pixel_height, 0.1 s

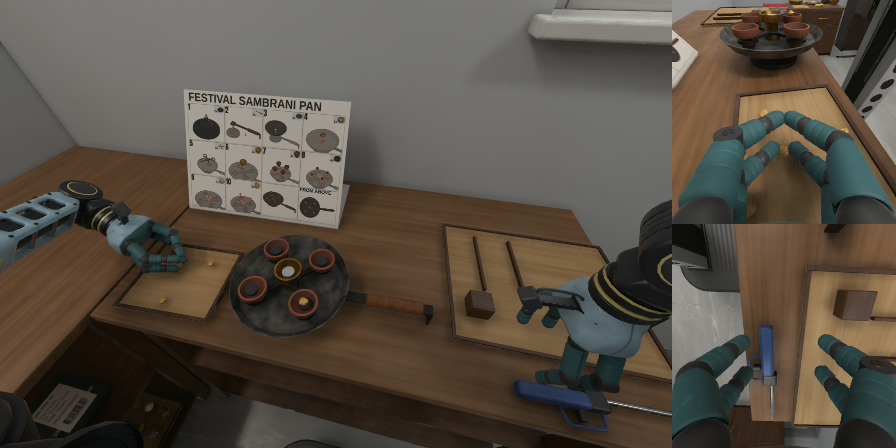R 300 389 142, 0 100 0, 17 0 99, 66, tips 19 -41 132, 19 41 131, -19 41 131, -19 -41 131. L -339 450 345, 84 46 -31, -34 0 -94, 0, tips 19 7 131, 19 -7 131, -19 -12 132, -19 13 132. Base. Head 12 45. Camera 494, 0 71 71, 100 0 0

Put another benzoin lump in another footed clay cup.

R547346105500500500501t500500500i500500500m500501500r500499500 Lt500498499i500503499m500506498r500494498 B500500500
